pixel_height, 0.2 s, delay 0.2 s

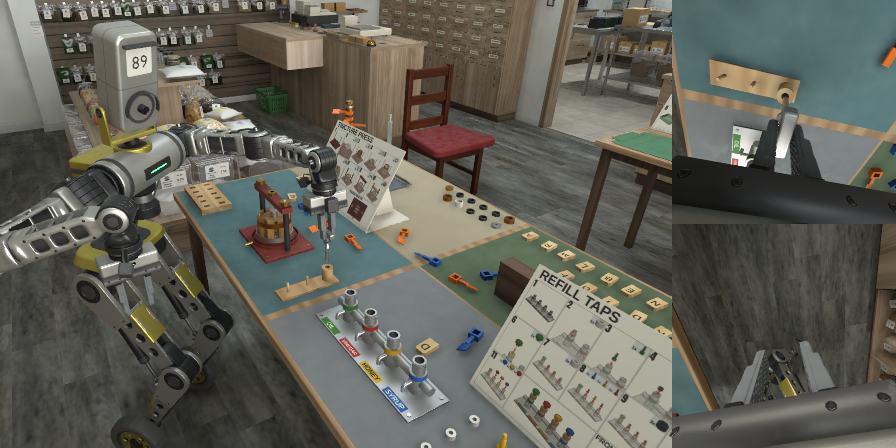R -417 635 818, 0 100 0, -82 0 -58, 38. L -23 661 1152, 6 99 -10, 86 0 51, 16. Base. Camera 817, 0 48 88, 100 0 0

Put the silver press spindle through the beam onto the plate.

R137301182 L325225174500485500484
